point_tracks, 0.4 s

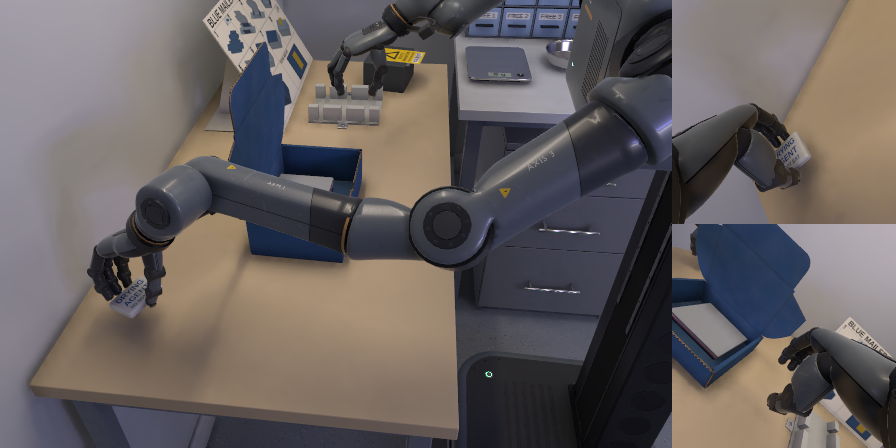R 42 -274 1183, -11 78 62, -99 -6 -10, 47, tips 17 15 123, 26 79 125, 6 79 124, -15 78 121. L -306 100 899, -9 87 48, 85 31 -41, 44, tips 16 -16 124, 26 -77 125, 6 -77 125, -15 -71 121. Base. Camera 699, -3 -78 -63
0: (364.3, 28.0, 1.109)
1: (372.3, 88.1, 1.187)
2: (339.2, 85.3, 1.180)
3: (0.017, 0.015, 0.123)
4: (0.026, 0.079, 0.125)
5: (0.006, 0.079, 0.124)
6: (-0.015, 0.078, 0.121)
10: (128.6, 220.1, 0.841)
11: (150.4, 296.2, 0.886)
12: (120.4, 281.1, 0.913)
13: (0.016, -0.016, 0.124)
14: (0.026, -0.077, 0.125)
15: (0.006, -0.077, 0.125)
16: (-0.015, -0.071, 0.121)
base: (0.000, 0.000, 0.000)

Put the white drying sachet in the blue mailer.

0: (364.4, 28.0, 1.109)
1: (372.4, 88.1, 1.186)
2: (339.3, 85.2, 1.179)
5: (0.006, 0.079, 0.125)
6: (-0.016, 0.078, 0.121)
10: (135.0, 198.3, 0.829)
11: (153.1, 274.9, 0.877)
12: (129.5, 263.5, 0.897)
13: (0.018, -0.027, 0.123)
14: (0.025, -0.071, 0.124)
15: (0.006, -0.073, 0.124)
16: (-0.015, -0.072, 0.120)
